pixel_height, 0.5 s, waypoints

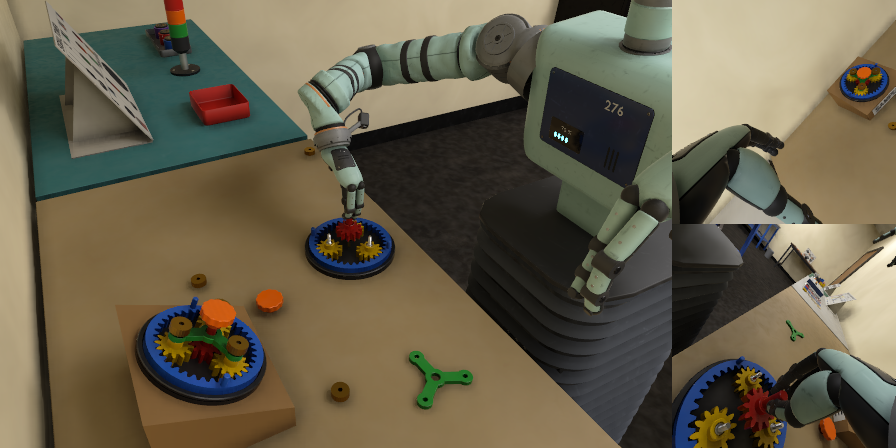R 23 534 759, -1 100 -3, 35 -3 -94, 2, tips 13 31 104, 18 49 105, 3 43 105. L 213 247 278, 0 100 0, 90 0 44, 81, tips 13 10 103, 18 -89 104, 3 -90 105. Base. Camera 620, 0 60 80, 100 0 0

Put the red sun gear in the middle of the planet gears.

R348216075500500500498t500508497i499492497m500496498 L636268374500500500500
